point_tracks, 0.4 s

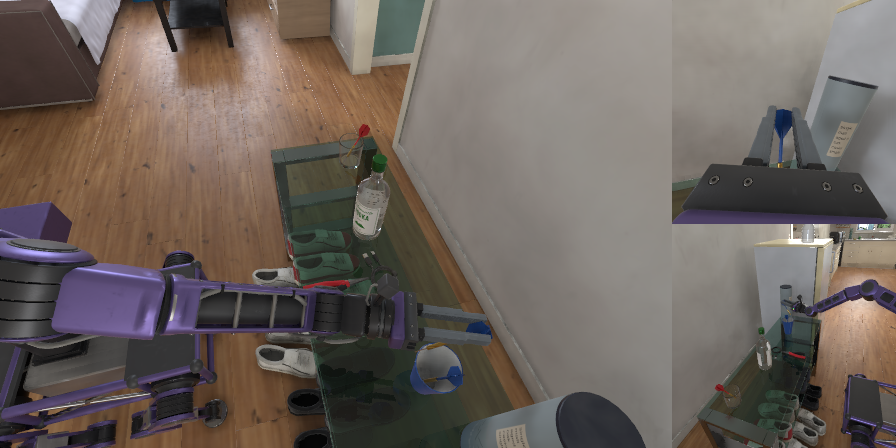R 222 163 496, 99 10 -7, -12 73 -68, 22. Camera 753, 4 -60 -80
0: (400.2, 318.5, 0.504)
1: (475.9, 315.5, 0.510)
2: (480.7, 341.3, 0.481)

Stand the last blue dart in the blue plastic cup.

0: (404.4, 333.1, 0.553)
1: (478.2, 326.4, 0.531)
2: (481.3, 345.6, 0.509)
